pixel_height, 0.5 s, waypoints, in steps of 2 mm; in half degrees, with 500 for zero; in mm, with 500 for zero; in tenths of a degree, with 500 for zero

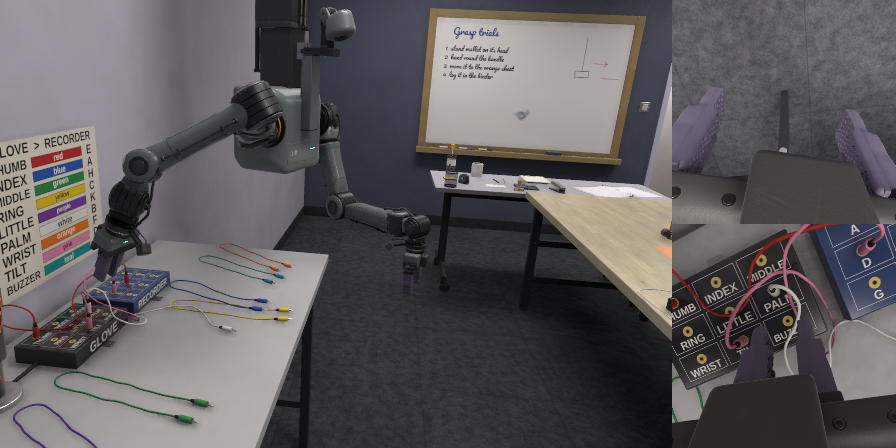R -522 485 1132, -39 91 15, 35 0 94, 23. L 290 690 1618, 0 100 0, -41 0 -91, 94. Base. Camera 1436, 1 29 96, 100 -5 0

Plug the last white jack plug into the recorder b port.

R142261491484500459505 L411284373 B500500500
